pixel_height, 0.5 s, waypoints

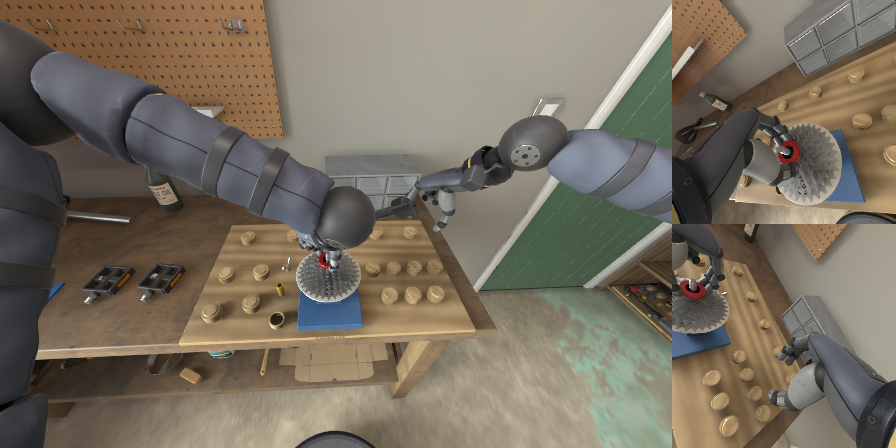R 195 317 381, 1 100 0, -62 0 79, 47, tips 15 15 124, 24 78 125, 7 78 125, -10 41 66, -21 39 59. L -18 361 310, -1 100 2, 37 2 -93, 33, tips 16 -20 124, 24 -69 125, 6 -69 126, -10 -43 56, -22 -42 51. Base. Camera 543, 0 66 75, 100 0 0

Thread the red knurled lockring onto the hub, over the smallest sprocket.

R424218226500500500499t500500500i500500500m500500500r500500500l500500499 L327256182500615500485t500487498i499506499m500506498r500500500l500500500
